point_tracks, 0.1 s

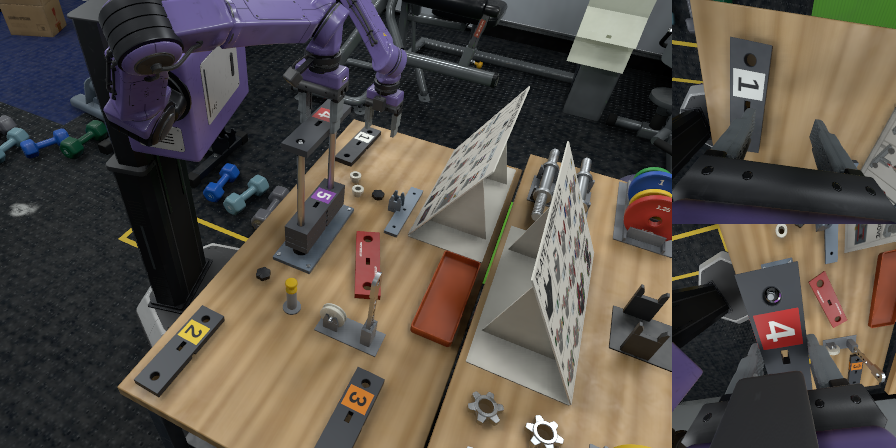R -33 -214 1036, -6 73 69, 89 34 -29, 58. L 133 -284 1466, -4 72 69, 87 37 -33, 72. Base. Camera 1631, 5 -72 -69
0: (321.3, 65.7, 0.954)
1: (302.7, 114.8, 1.048)
2: (335.9, 125.4, 1.025)
10: (384.7, 89.6, 1.383)
11: (394.3, 131.4, 1.451)
12: (366.2, 121.9, 1.481)
base: (0.000, 0.000, 0.000)

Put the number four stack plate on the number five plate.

0: (320.9, 67.5, 0.957)
1: (304.5, 117.0, 1.049)
2: (333.3, 126.3, 1.030)
10: (384.4, 89.3, 1.383)
11: (394.1, 131.1, 1.451)
12: (366.0, 121.6, 1.482)
